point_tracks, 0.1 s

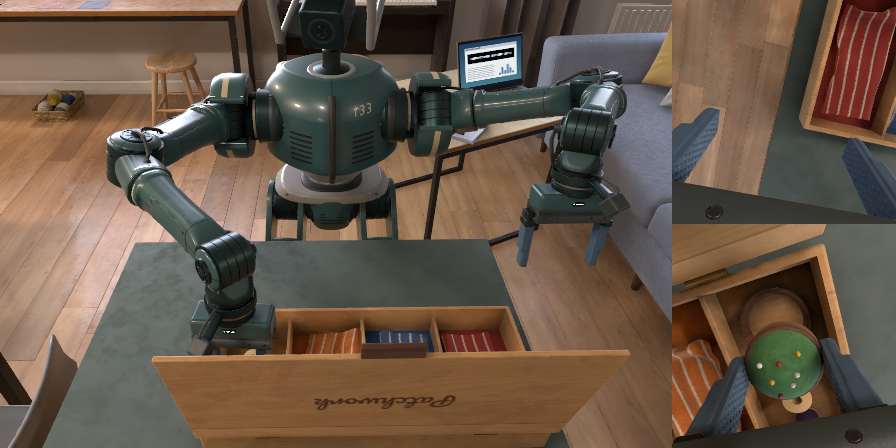R -144 223 762, -1 84 54, -100 -4 4, 57. L 355 53 812, 0 88 47, -100 1 -1, 100. Base. Camera 746, 0 -79 -62
0: (231.5, 311.0, 0.698)
1: (264.7, 372.1, 0.761)
2: (214.0, 369.3, 0.764)
10: (572.2, 188.0, 0.756)
11: (518.7, 256.7, 0.812)
12: (593.0, 255.8, 0.813)
base: (0.000, 0.000, 0.000)

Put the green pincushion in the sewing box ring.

0: (235.8, 319.6, 0.691)
1: (266.2, 379.7, 0.755)
2: (221.0, 379.6, 0.754)
10: (572.3, 188.2, 0.756)
11: (518.8, 256.8, 0.812)
12: (593.0, 255.9, 0.813)
